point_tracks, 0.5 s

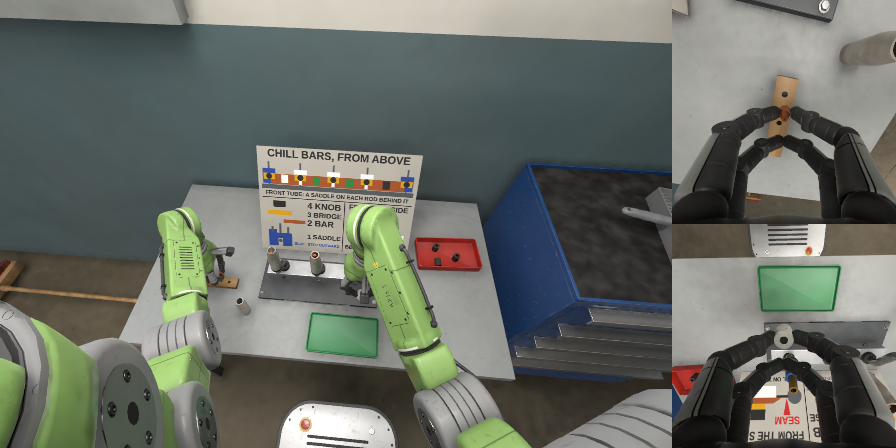R 63 150 746, 0 57 82, -100 -7 4, 13, tips 18 -14 146, 18 15 146, -18 4 146, -18 -6 146. L -358 149 914, 0 57 82, 8 82 -57, 9, tips 19 13 146, 18 -12 146, -18 -6 143, -18 6 143. Base. Head 5 55. Camera 1666, 0 -57 -82
0: (365.3, 262.1, 0.648)
1: (368.1, 285.8, 0.746)
2: (354.3, 284.7, 0.747)
3: (0.018, -0.014, 0.146)
4: (0.018, 0.015, 0.146)
5: (-0.018, 0.004, 0.146)
6: (-0.018, -0.006, 0.146)
10: (199.3, 253.5, 0.816)
11: (213.1, 277.9, 0.906)
12: (214.6, 269.1, 0.922)
13: (0.019, 0.013, 0.146)
14: (0.018, -0.012, 0.146)
15: (-0.018, -0.006, 0.143)
16: (-0.018, 0.006, 0.143)
base: (0.000, 0.000, 0.000)
head: (0.086, 0.959)

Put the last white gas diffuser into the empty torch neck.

0: (361.9, 230.7, 0.633)
1: (362.5, 259.0, 0.731)
2: (354.0, 258.4, 0.732)
3: (0.018, -0.002, 0.140)
4: (0.018, -0.004, 0.138)
5: (-0.018, -0.014, 0.136)
6: (-0.018, 0.012, 0.137)
10: (199.3, 253.6, 0.816)
11: (213.3, 276.5, 0.908)
12: (214.3, 270.4, 0.920)
13: (0.019, 0.005, 0.142)
14: (0.015, 0.000, 0.141)
15: (-0.018, -0.001, 0.141)
16: (-0.018, 0.001, 0.141)
head: (0.087, 0.959)
